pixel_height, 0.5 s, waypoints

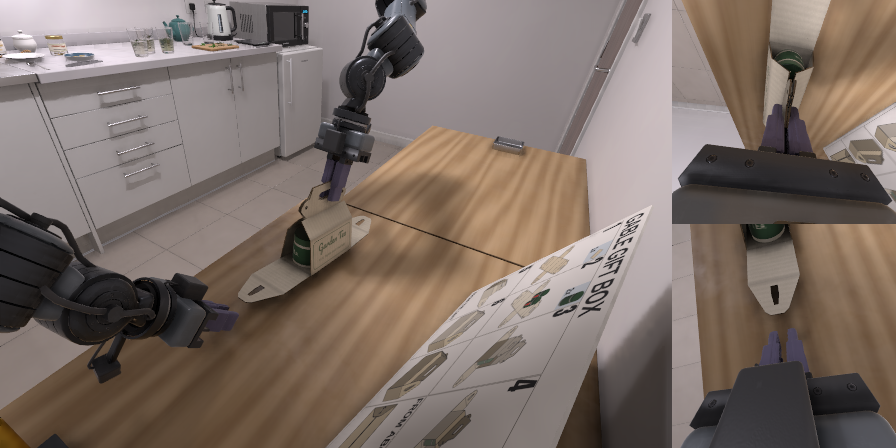R -149 420 351, 41 73 55, 81 -1 -59, 12. L 8 315 569, -21 93 -30, 81 0 -59, 8. Base. Camera 451, 3 56 83, 100 -6 0

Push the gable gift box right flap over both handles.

R224318023500500500500 L330192137500500500497 B500499500
